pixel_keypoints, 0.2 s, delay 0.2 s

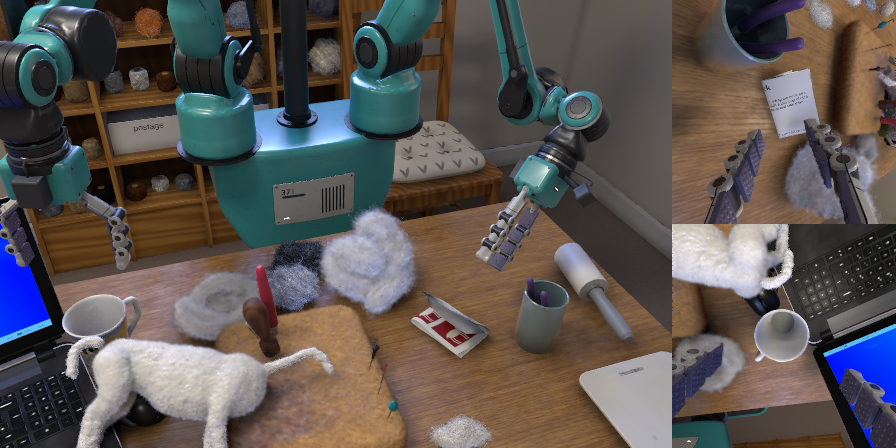R -339 51 780, 0 81 58, -100 -3 4, 116. L 255 49 962, -52 85 9, -57 -27 -77, 46. Camera 704, 0 -81 -58

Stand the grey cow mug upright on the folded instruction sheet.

R215441500 L701439495652527495667542495
